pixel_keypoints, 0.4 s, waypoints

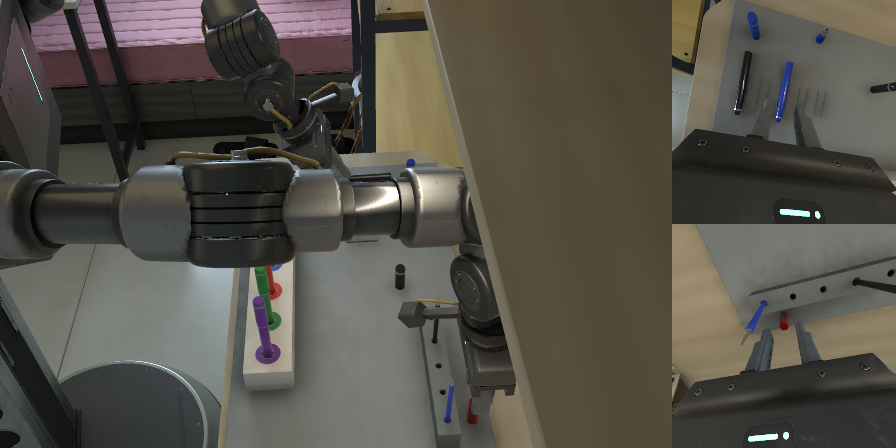R 173 203 879, 4 72 70, -3 -70 72, 32. L 11 -72 1175, 52 60 61, 3 69 -72, 29. Base. Camera 1742, -4 -72 -70

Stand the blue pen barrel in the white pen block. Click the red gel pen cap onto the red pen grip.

R646681527639794525633741524 L466391526507475525505447524 B500500500
